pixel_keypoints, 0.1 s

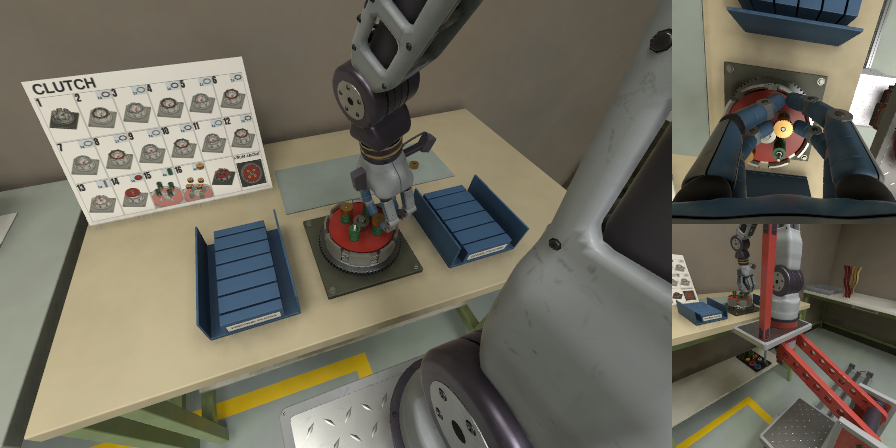R 96 -21 543, 20 56 80, 46 67 -59, 0, tips 18 -6 147, 18 10 146, -18 18 146, -18 -21 147. Base. Head -19 49. Camera 1374, 0 -65 -76

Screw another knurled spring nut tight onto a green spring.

R546412500t500502500i500496500m500499500r500501500 B500500500
